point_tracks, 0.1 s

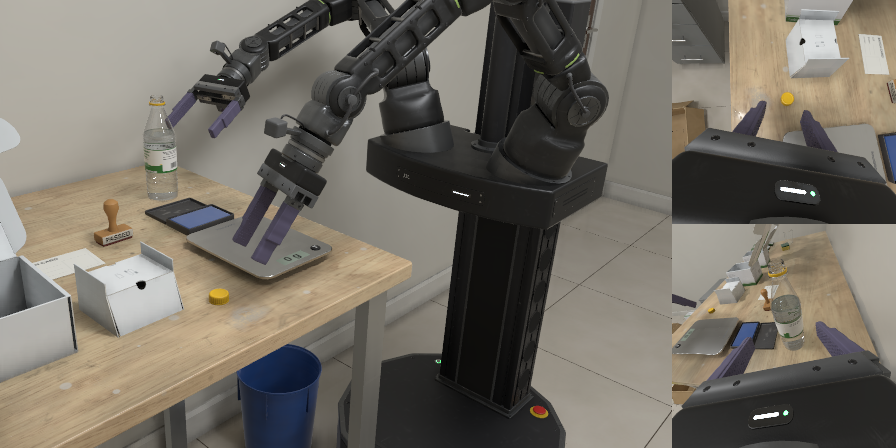R -305 -208 1454, -44 72 -54, -88 -22 42, 105. L -127 33 1041, -50 86 7, -51 -36 78, 60. Camera 535, 4 -92 -40
0: (221.3, 90.4, 1.519)
1: (215.2, 129.8, 1.428)
2: (168.4, 120.3, 1.481)
10: (290.5, 176.2, 1.033)
11: (240.4, 234.8, 1.072)
12: (262.4, 255.0, 1.010)

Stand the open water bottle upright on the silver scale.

0: (219.3, 93.1, 1.529)
1: (212.8, 130.9, 1.434)
2: (166.1, 121.5, 1.487)
10: (287.3, 180.6, 1.037)
11: (235.8, 237.8, 1.075)
12: (256.9, 258.3, 1.012)
